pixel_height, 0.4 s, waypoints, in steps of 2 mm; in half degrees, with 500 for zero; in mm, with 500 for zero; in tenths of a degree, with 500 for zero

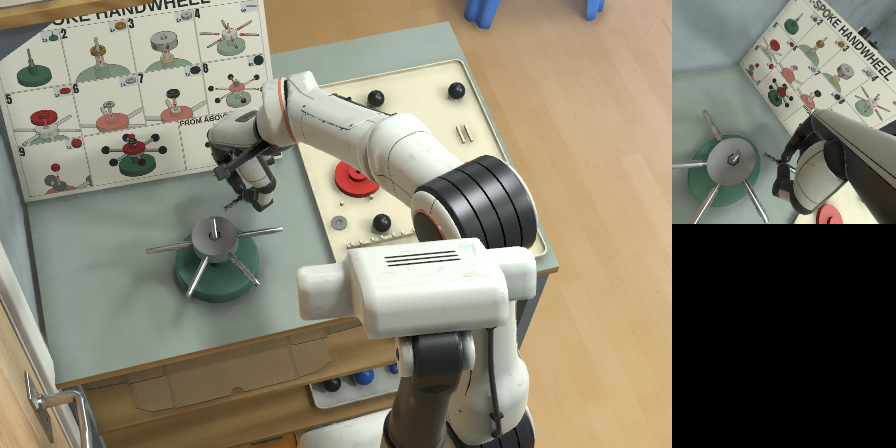R -92 1350 924, 9 98 -16, -60 18 78, 0, tips 25 55 154, 26 79 156, 9 63 92, -15 60 82, -31 58 74. Base. Camera 2333, 3 84 54, 100 -3 0

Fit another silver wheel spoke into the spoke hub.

R243201487500500501501t500503499i501498499m500500500r500500500l501500500 B500500500
